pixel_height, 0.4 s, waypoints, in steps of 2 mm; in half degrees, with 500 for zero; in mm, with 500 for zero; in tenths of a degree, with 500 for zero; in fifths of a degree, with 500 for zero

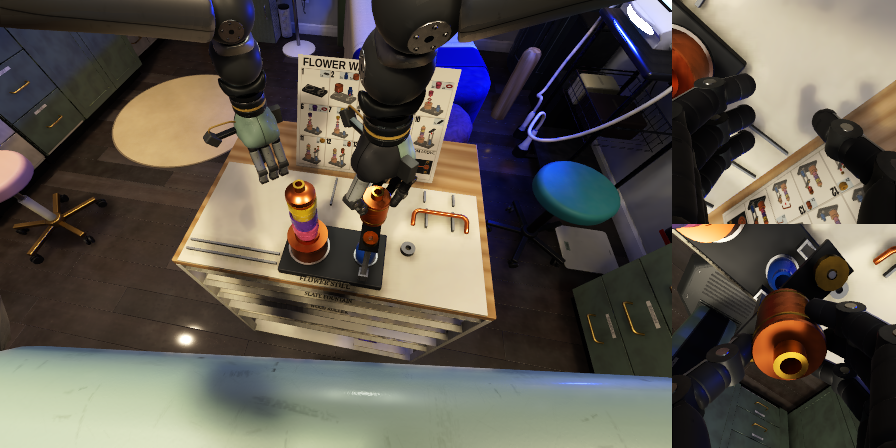R 68 390 296, 3 100 2, 79 -3 61, 44, tips 0 -28 144, 23 23 146, 0 33 147, -23 24 146. L -154 462 444, -1 100 0, -51 -1 86, 40, tips 0 30 145, 23 -28 146, 0 -28 146, -23 -28 146. Base. Head 3 58. Camera 1516, 0 85 53, 100 0 0

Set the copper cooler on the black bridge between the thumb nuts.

R374201559500500500486t500519494i500494498m500481496r500494498 L266164527500502499500t500500500i500500500m500500500r500500500 B500500500
